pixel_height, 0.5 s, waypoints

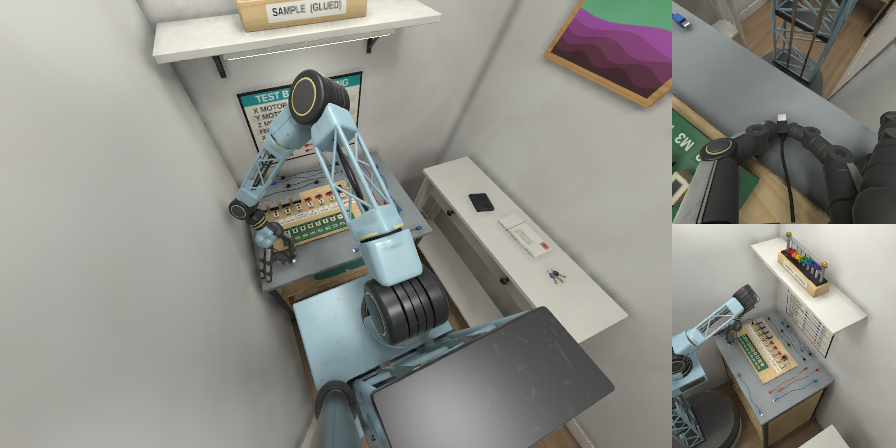R -199 872 390, 49 78 -39, -59 -3 -81, 10, tips 0 -20 176, 30 122 159, 0 14 178, -30 123 158. Base. Camera 899, 0 84 54, 100 0 0

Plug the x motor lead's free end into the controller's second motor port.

R288251055500500500491t500507497i500485511m500489496r500484511 B500500500
